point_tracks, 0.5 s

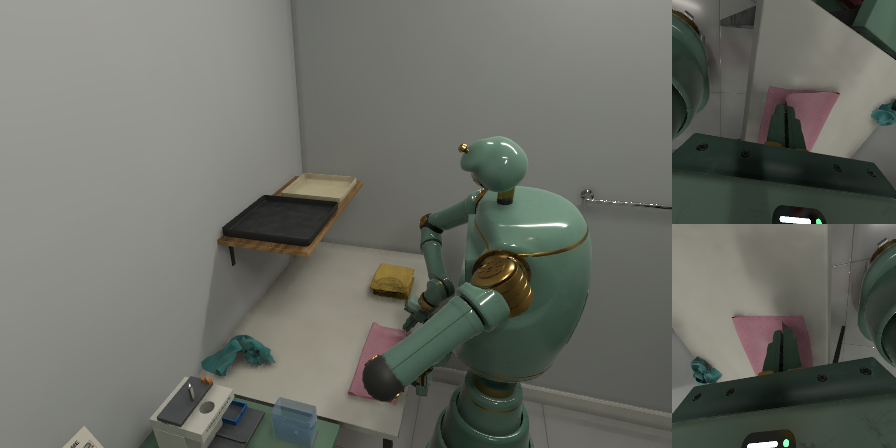R 252 364 1478, -44 73 52, 85 52 -1, 2. L 172 487 1227, -44 73 52, -85 -52 1, 2. Base. Camera 1010, -3 -90 -43
0: (424.7, 304.4, 1.415)
1: (403.4, 324.1, 1.478)
2: (408.6, 327.3, 1.477)
10: (415.6, 366.0, 1.164)
11: (390.4, 386.6, 1.227)
12: (396.8, 390.5, 1.227)
base: (0.000, 0.000, 0.000)

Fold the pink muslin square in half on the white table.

0: (425.4, 305.2, 1.416)
1: (403.6, 324.7, 1.479)
2: (409.6, 328.4, 1.478)
10: (416.4, 366.8, 1.165)
11: (390.8, 387.2, 1.227)
12: (397.6, 391.4, 1.227)
